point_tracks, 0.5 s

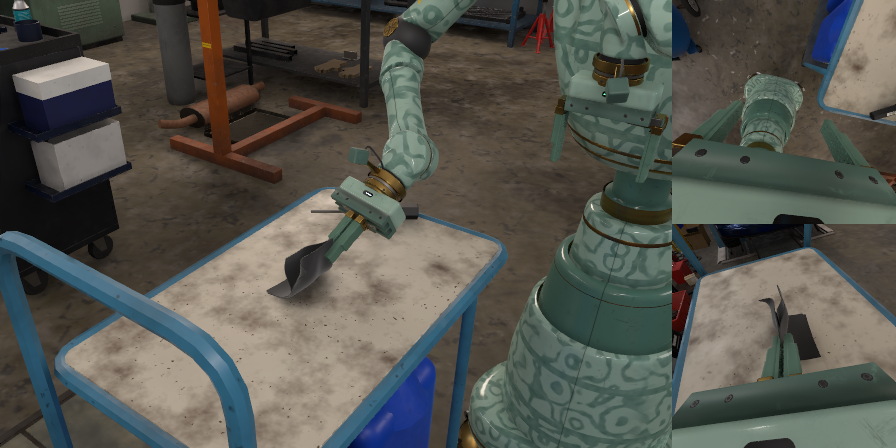R -9 44 985, -63 74 -22, -70 -43 57, 3. L 376 -89 905, 0 86 51, -81 -29 50, 110. Camera 1353, 0 -86 -51
0: (376.5, 195.0, 1.012)
1: (334.0, 254.5, 0.978)
2: (324.0, 248.0, 0.991)
10: (615.8, 79.4, 0.844)
11: (552.4, 150.3, 0.938)
12: (645.1, 172.5, 0.873)

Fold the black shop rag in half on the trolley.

0: (360.5, 189.4, 1.035)
1: (328.1, 249.2, 0.985)
2: (319.7, 247.7, 1.000)
10: (615.8, 79.3, 0.844)
11: (552.4, 150.3, 0.938)
12: (645.1, 172.5, 0.873)
